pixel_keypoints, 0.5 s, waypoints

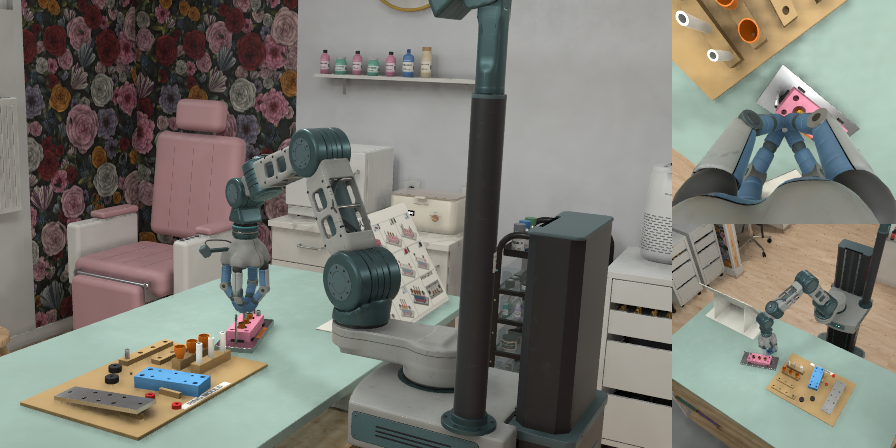R -210 185 1942, -3 98 20, 28 -18 94, 4, tips 0 -10 158, 12 0 158, 0 13 158, -12 0 158. Base. Camera 1522, 3 -98 -20

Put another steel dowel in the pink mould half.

R411557504408634505411631502t500508496i490501494m499487493r512501493 B500500500
